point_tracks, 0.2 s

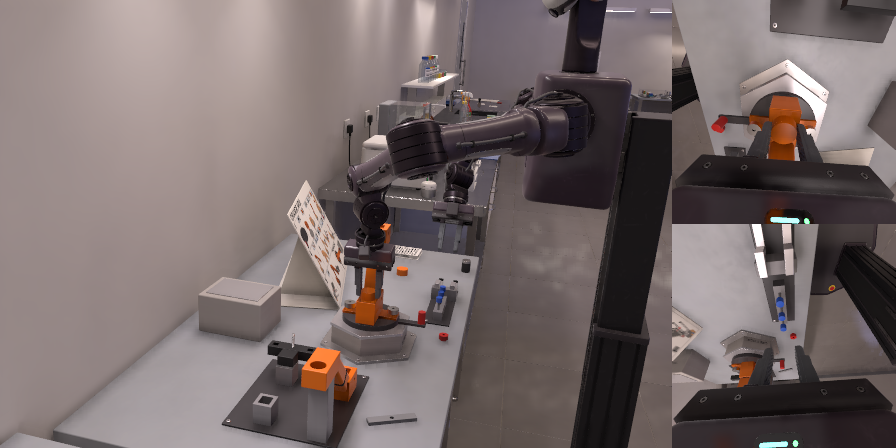R 307 62 1709, -20 94 -28, 96 12 -26, 31. L 77 158 1470, 0 91 42, -96 -12 25, 35. Base. Camera 1525, 4 -96 -29
0: (453.5, 204.9, 1.743)
1: (437.9, 244.5, 1.715)
2: (456.5, 246.9, 1.702)
10: (368.9, 244.4, 1.420)
11: (356.3, 288.3, 1.477)
12: (379.1, 291.8, 1.463)
base: (0.000, 0.000, 0.000)

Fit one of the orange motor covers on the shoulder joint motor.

0: (453.4, 205.0, 1.743)
1: (437.8, 244.6, 1.716)
2: (456.4, 247.0, 1.702)
10: (368.9, 244.3, 1.420)
11: (353.2, 287.8, 1.479)
12: (382.3, 292.1, 1.461)
